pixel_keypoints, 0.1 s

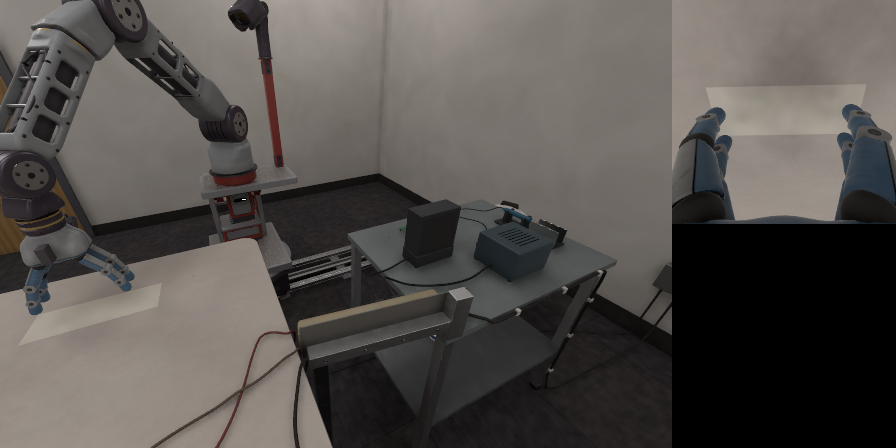R -519 138 580, 3 87 49, 91 -22 34, 126, tips 18 -74 147, 18 74 147, -18 74 147, -18 -74 147. Base. Camera 1187, -3 -87 -49

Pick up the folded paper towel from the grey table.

R222529504
